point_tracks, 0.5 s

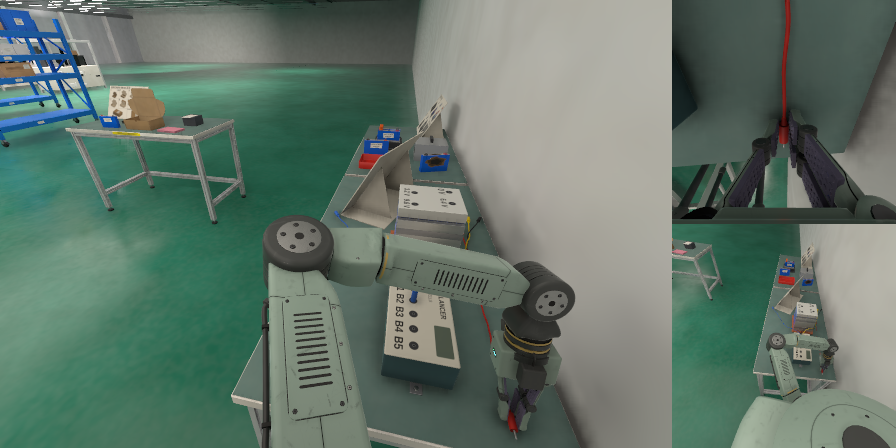R 313 331 512, 4 95 32, 97 4 -24, 12. Base. Head 21 32. Camera 571, 0 -85 -52
0: (521.9, 355.4, 0.473)
1: (500.7, 407.3, 0.516)
2: (520.6, 410.8, 0.508)
base: (0.000, 0.000, 0.000)
head: (0.369, 0.551)

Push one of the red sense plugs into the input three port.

0: (523.2, 340.8, 0.460)
1: (508.8, 382.5, 0.523)
2: (521.6, 384.5, 0.516)
